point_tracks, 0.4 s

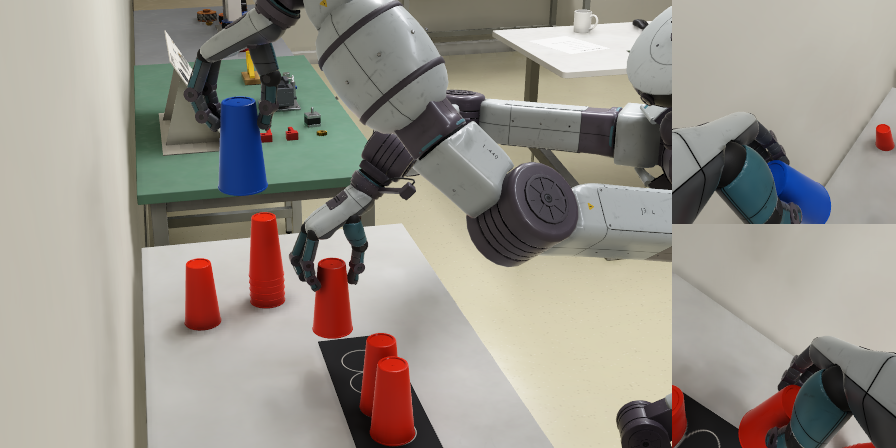R -8 96 1735, 0 92 39, -97 10 -23, 50, tips 22 20 153, 30 89 155, 6 91 155. L -144 -160 1418, 2 92 39, 98 7 -20, 51, tips 21 -20 153, 30 -91 154, 6 -91 154. Base. Camera 964, -2 -92 -39
0: (330.2, 214.7, 1.689)
1: (349.1, 274.0, 1.743)
2: (311.6, 278.2, 1.727)
3: (0.022, 0.020, 0.153)
4: (0.030, 0.089, 0.155)
5: (0.006, 0.091, 0.155)
10: (232.9, 34.2, 1.371)
11: (260.7, 116.1, 1.411)
12: (215.1, 114.0, 1.425)
13: (0.021, -0.020, 0.153)
14: (0.030, -0.091, 0.154)
15: (0.006, -0.091, 0.154)
base: (0.000, 0.000, 0.000)

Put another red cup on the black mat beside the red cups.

0: (366.1, 246.8, 1.664)
1: (380.6, 305.6, 1.718)
2: (351.6, 310.6, 1.702)
3: (0.022, 0.025, 0.153)
4: (0.030, 0.086, 0.154)
5: (0.006, 0.088, 0.154)
10: (232.9, 34.2, 1.371)
11: (255.9, 115.9, 1.412)
12: (219.7, 114.2, 1.423)
13: (0.021, -0.026, 0.153)
14: (0.030, -0.089, 0.154)
15: (0.006, -0.089, 0.154)
